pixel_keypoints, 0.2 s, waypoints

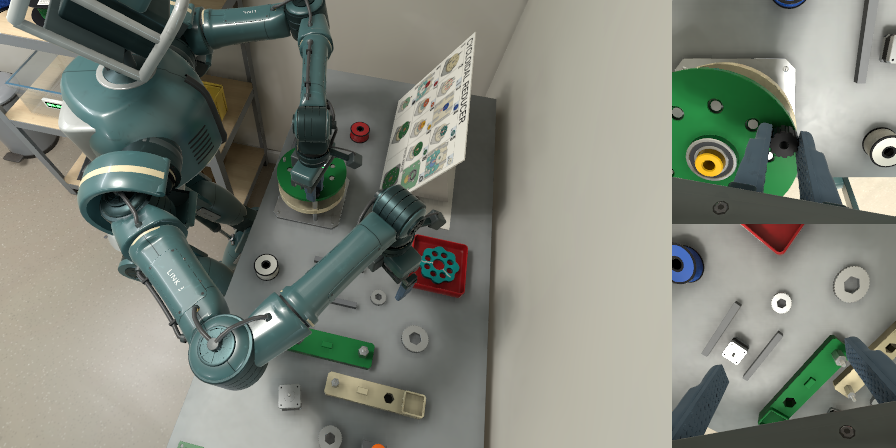R 84 88 766, -3 51 86, 61 69 -39, 106. L -48 -75 915, -3 51 86, -44 77 -46, 23. Base. Camera 883, 3 -51 -86

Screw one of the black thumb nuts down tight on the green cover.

R553524500523533500565606501 L477398501471455506484444496 B500501500
